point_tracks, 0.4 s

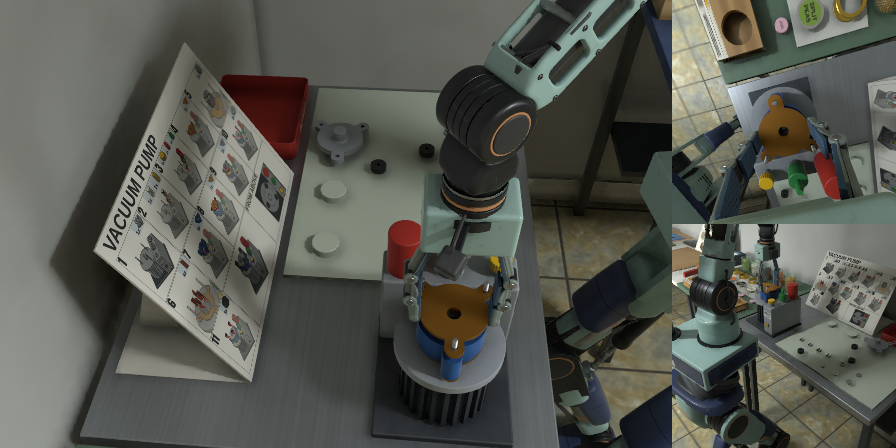R 138 96 846, 2 69 73, -100 -6 8, 78. Base. Camera 873, -2 -69 -73
0: (465.1, 235.5, 0.759)
1: (496.7, 307.9, 0.842)
2: (411.6, 302.5, 0.850)
base: (0.000, 0.000, 0.000)

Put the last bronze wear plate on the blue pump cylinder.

0: (463.0, 240.2, 0.764)
1: (490.3, 311.3, 0.848)
2: (414.1, 306.4, 0.855)
